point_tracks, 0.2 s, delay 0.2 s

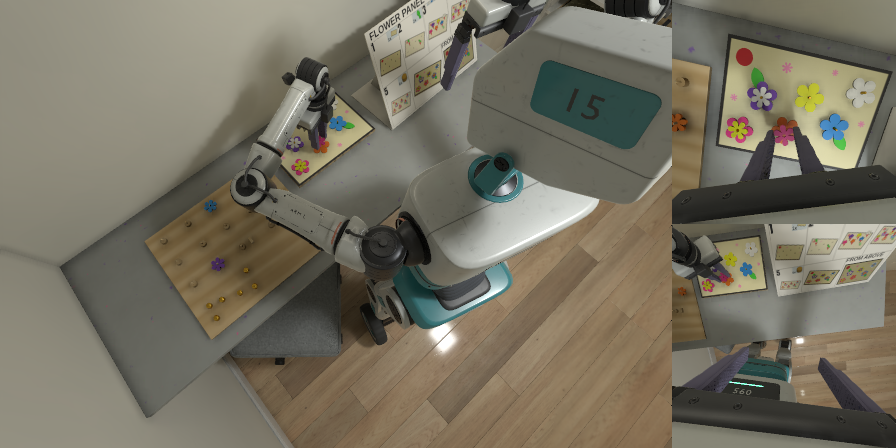R 288 -316 708, 2 35 94, 90 -41 13, 128. L -51 -254 1035, 2 35 94, 48 -82 30, 34. Base. Camera 930, -2 -35 -94
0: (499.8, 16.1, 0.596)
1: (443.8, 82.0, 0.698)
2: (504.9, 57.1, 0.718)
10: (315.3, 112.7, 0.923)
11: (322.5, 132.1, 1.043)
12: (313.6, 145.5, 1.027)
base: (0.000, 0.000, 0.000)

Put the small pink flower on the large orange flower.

0: (499.8, 16.1, 0.596)
1: (443.9, 82.0, 0.698)
2: (505.0, 57.2, 0.718)
10: (316.3, 113.9, 0.929)
11: (322.6, 134.0, 1.048)
12: (315.2, 145.2, 1.035)
